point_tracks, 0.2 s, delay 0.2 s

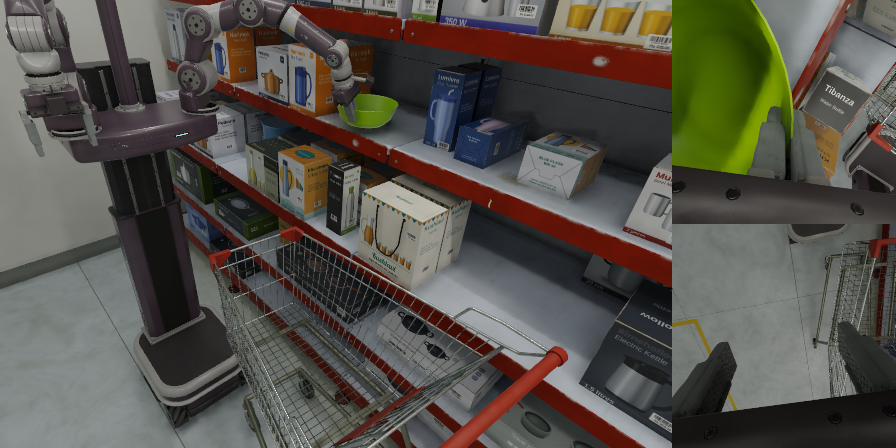R -603 -178 895, -4 85 53, 74 -33 59, 94. L 59 -365 1362, 26 65 71, -50 72 -48, 7. Camera 1696, 4 -85 -53
0: (47.7, 88.6, 0.831)
1: (36.0, 149.2, 0.862)
2: (93.8, 138.2, 0.928)
10: (343.7, 84.5, 1.277)
11: (350.3, 118.5, 1.356)
12: (354.2, 113.7, 1.369)

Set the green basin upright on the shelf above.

0: (47.8, 88.6, 0.831)
1: (36.1, 149.2, 0.862)
2: (93.9, 138.2, 0.928)
10: (352.2, 86.6, 1.307)
11: (358.8, 119.0, 1.388)
12: (361.5, 115.5, 1.398)
